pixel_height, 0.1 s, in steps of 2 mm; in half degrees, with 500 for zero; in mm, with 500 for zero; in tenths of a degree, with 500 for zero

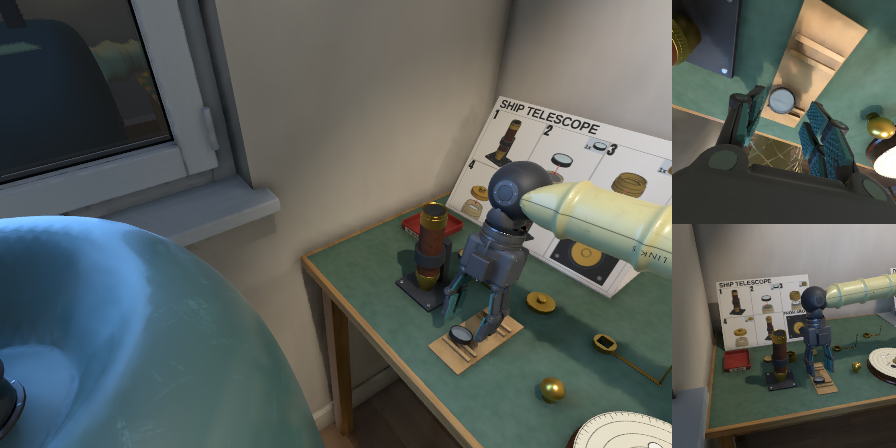R 201 523 448, -22 96 -18, 63 0 -77, 56. Base. Camera 1362, -3 58 81, 100 5 0

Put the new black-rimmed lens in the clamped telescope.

R468317418501500500500 B500500500
